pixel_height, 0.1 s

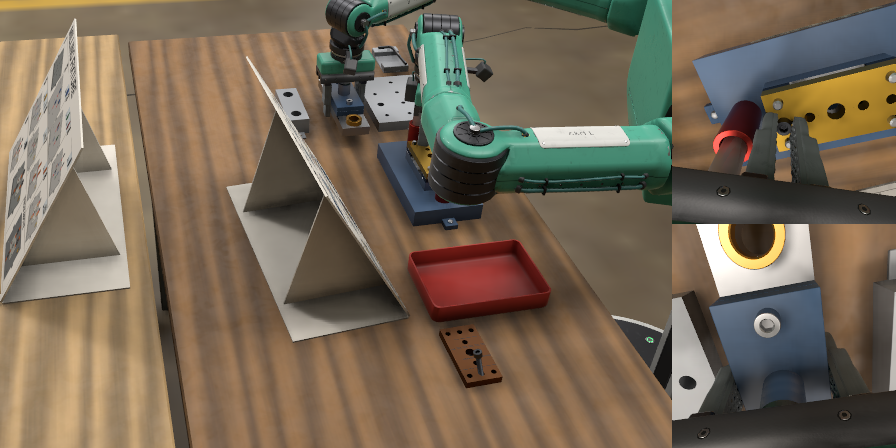R 62 930 1614, 0 100 0, -97 0 -24, 56. L 212 874 1427, -1 100 1, -18 1 -98, 12. Camera 958, 3 61 79, 100 -5 0

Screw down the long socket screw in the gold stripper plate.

R342104036500500500490 L425136085500501500515
